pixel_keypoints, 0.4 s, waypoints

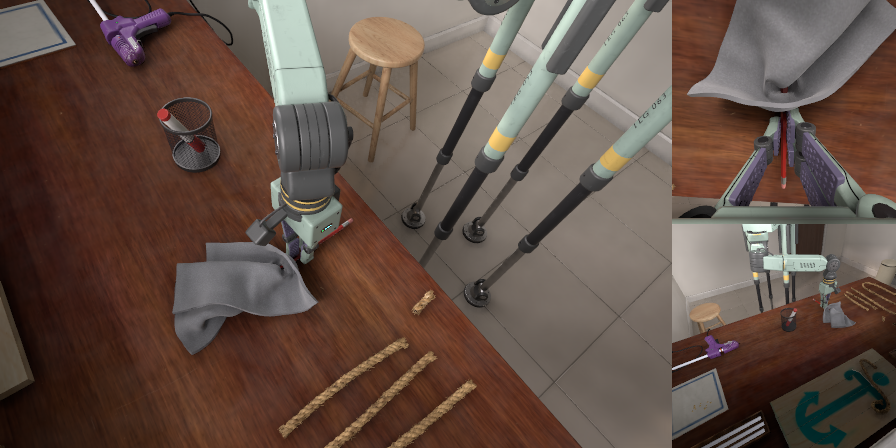R -51 41 616, -10 53 84, -66 -67 35, 7. Camera 1312, 10 -53 -84

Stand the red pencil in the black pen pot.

R469471497473547496460526499
